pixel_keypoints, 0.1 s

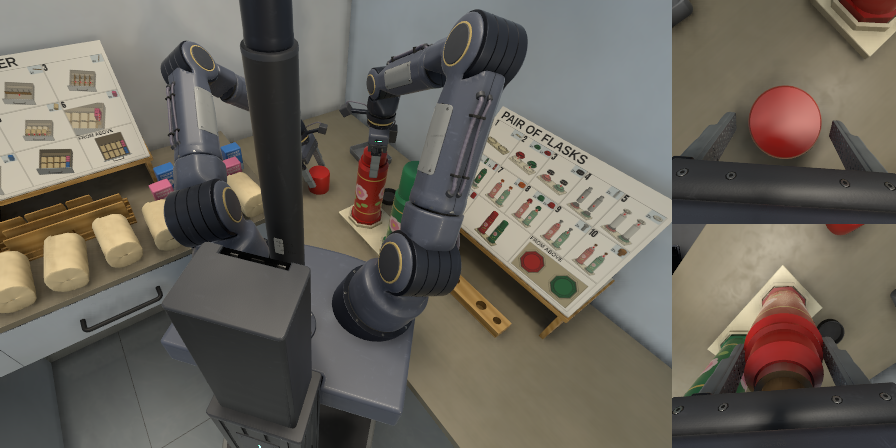R 102 -164 978, -4 68 73, 10 -73 68, 78. L -63 -164 1188, 37 71 60, -24 70 -67, 99. Base. Camera 819, 4 -68 -73

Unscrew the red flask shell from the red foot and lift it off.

R543350502542424508530394496 L459362480470428481481394482
